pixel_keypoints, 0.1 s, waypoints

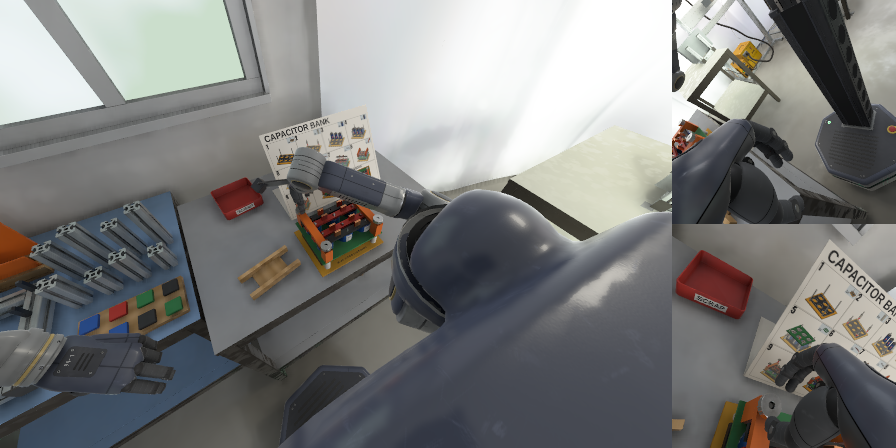R -109 -59 675, 0 63 78, -32 -74 60, 36, tips 15 22 124, 23 73 125, 6 74 125, -10 40 66, -21 39 59. L -332 272 389, -1 63 78, -100 0 -1, 40, tips 15 -19 124, 24 -74 125, 6 -74 126, -10 -40 66, -21 -39 60. Base. Head -43 51. Camera 637, 0 -63 -78

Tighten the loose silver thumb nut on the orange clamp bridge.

R457422500465481496461459504t500497500i500502500m500501501r500499501l500500501 L249721500290733500328733499t500501500i501500500m499501500r500500500l501500499 B500500500 E500497
